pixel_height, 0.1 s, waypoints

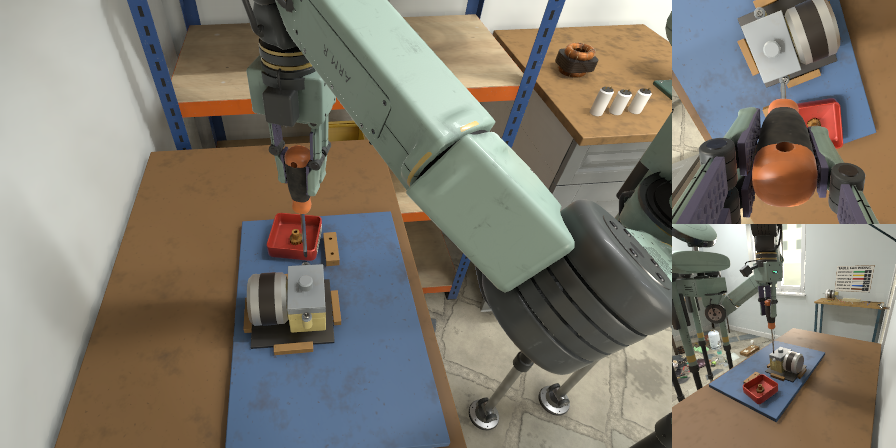R -47 360 433, 0 100 0, -96 0 29, 31. Camera 632, 0 73 69, 100 0 0

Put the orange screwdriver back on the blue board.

R300172274501469500489
